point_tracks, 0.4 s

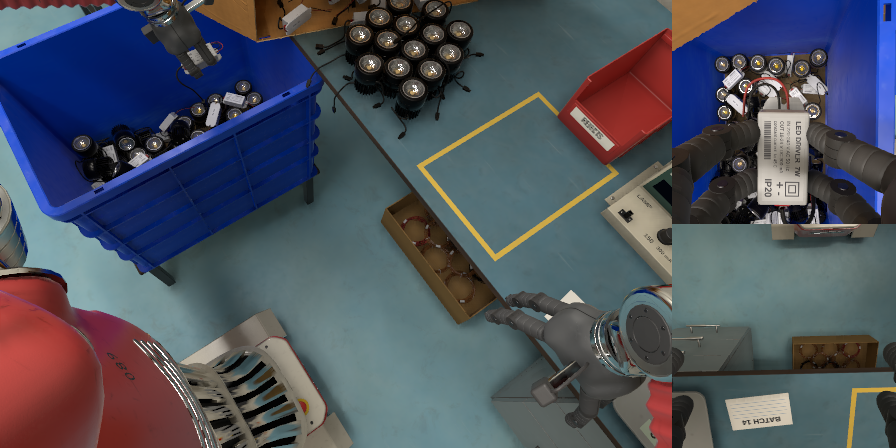R 258 166 550, -4 36 93, -56 -78 28, 126, tips 18 -74 147, 18 74 147, -18 74 147, -18 -74 147. L -272 -332 876, 10 13 99, 51 84 -16, 27, tips 18 21 146, 18 -22 146, -18 -22 146, -18 21 146. Camera 1285, 4 -36 -93
0: (599.8, 346.0, 0.438)
1: (584.1, 409.0, 0.529)
2: (503.1, 307.2, 0.571)
3: (0.018, -0.074, 0.147)
4: (0.018, 0.074, 0.147)
5: (-0.018, 0.074, 0.147)
6: (-0.018, -0.074, 0.147)
10: (169.6, 20.4, 0.758)
11: (203.3, 64.7, 0.873)
12: (192.3, 46.2, 0.880)
13: (0.018, 0.021, 0.146)
14: (0.018, -0.022, 0.146)
15: (-0.018, -0.022, 0.146)
16: (-0.018, 0.021, 0.146)

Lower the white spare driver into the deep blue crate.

0: (599.8, 345.8, 0.438)
1: (584.2, 408.9, 0.529)
2: (503.2, 307.0, 0.571)
10: (156.0, 27.2, 0.839)
11: (189.3, 63.6, 0.954)
12: (179.5, 54.6, 0.959)
13: (0.018, -0.001, 0.138)
14: (0.018, 0.009, 0.133)
15: (-0.018, 0.009, 0.133)
16: (-0.018, -0.008, 0.133)
